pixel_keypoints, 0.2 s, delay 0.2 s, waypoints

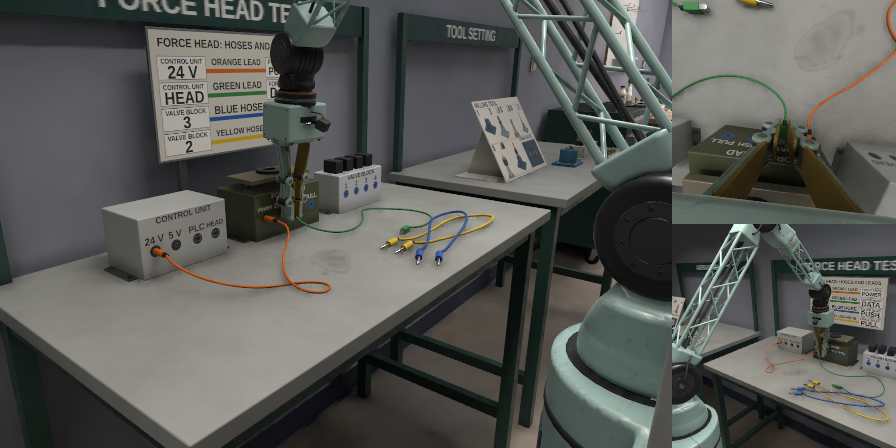R -102 -35 1186, -6 94 34, -62 23 -75, 14. Camera 1234, 0 -96 -29

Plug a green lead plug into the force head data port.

R453398506456472503448476507
